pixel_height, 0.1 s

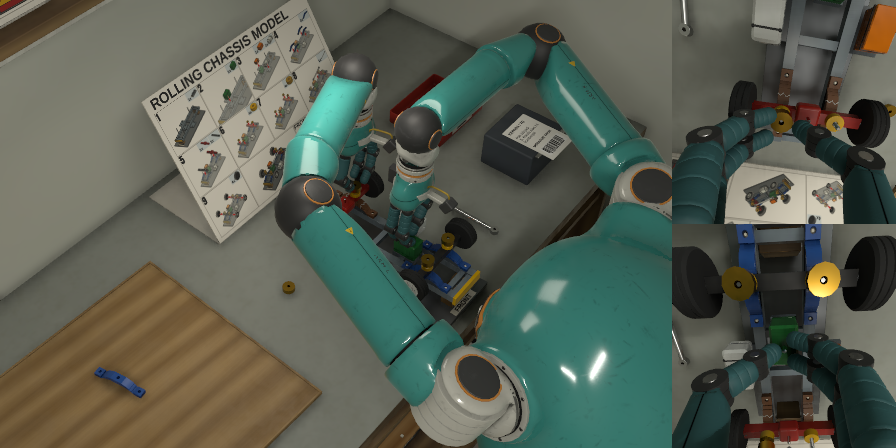R 112 1205 1071, -1 100 0, -62 0 -79, 4, tips 0 -11 145, 12 10 146, -12 10 147. L 19 1185 1180, 0 100 0, -54 0 -84, 15, tips 0 16 145, 12 -15 146, -12 -17 146. Base. Camera 1315, -1 74 67, 100 1 0

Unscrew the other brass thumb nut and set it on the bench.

R409235098500500499508t500495502i500504502m500500500 L353178131500538500511t500506500i500493500m500496500 B500500500
